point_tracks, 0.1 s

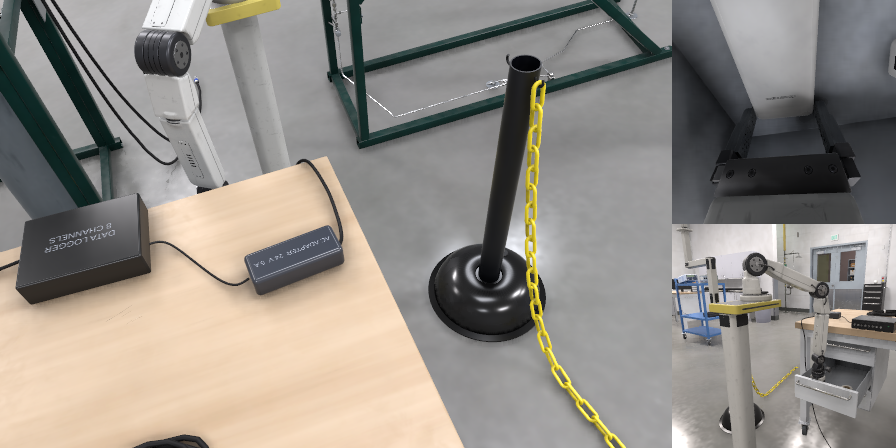R -254 48 1398, 10 65 75, -97 24 -7, 68. Camera 1084, -10 -65 -75
0: (220.4, 210.3, 1.308)
1: (250.1, 238.3, 1.401)
2: (215.3, 246.7, 1.395)

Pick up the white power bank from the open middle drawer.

0: (221.1, 211.2, 1.311)
1: (250.7, 239.0, 1.405)
2: (216.0, 247.5, 1.398)
